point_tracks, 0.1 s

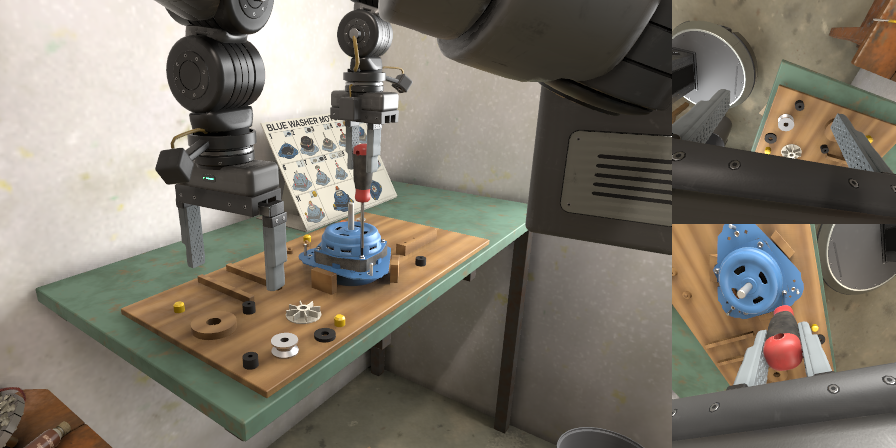R 45 -104 868, -1 95 31, 74 22 -64, 31. L -116 48 568, 1 95 32, -84 -16 51, 110. Base. Camera 430, -1 -95 -32
0: (363.1, 90.9, 0.830)
1: (350.2, 160.7, 0.884)
2: (373.0, 164.8, 0.852)
10: (223.5, 160.2, 0.529)
11: (192.1, 254.0, 0.601)
12: (277.7, 277.7, 0.535)
base: (0.000, 0.000, 0.000)

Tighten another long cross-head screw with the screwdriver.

0: (362.5, 89.3, 0.830)
1: (356.3, 160.5, 0.873)
2: (366.1, 161.9, 0.861)
10: (223.9, 160.0, 0.529)
11: (192.3, 253.8, 0.601)
12: (278.0, 277.6, 0.534)
